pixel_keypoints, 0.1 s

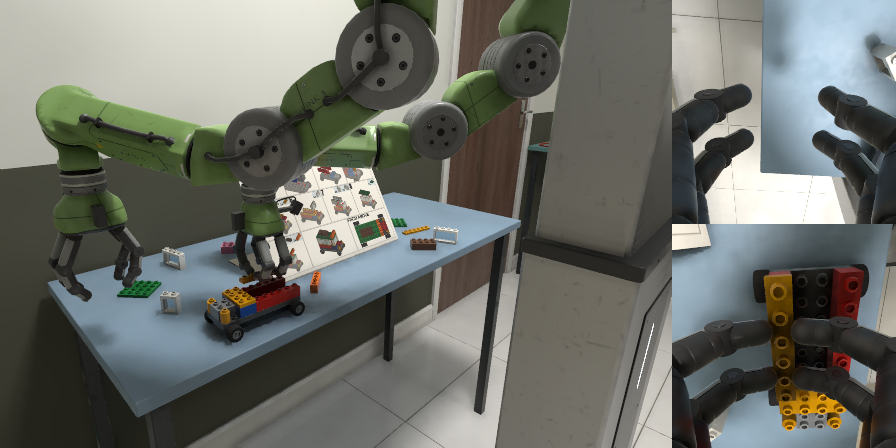R -138 99 812, -1 95 31, 64 24 -73, 10, tips 18 -14 130, 18 12 130, -18 13 130, -18 -13 130. L -372 92 684, 0 95 31, 69 -22 69, 45, tips 19 31 147, 18 -30 147, -18 -31 147, -18 30 147. Base. Camera 413, 0 -95 -31

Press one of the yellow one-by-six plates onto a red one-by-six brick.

R423488500423574497430581502t500501499i500499500m500497498r500504498 L254477500289575502243596497t500501500i500500500m500499500 B500500500
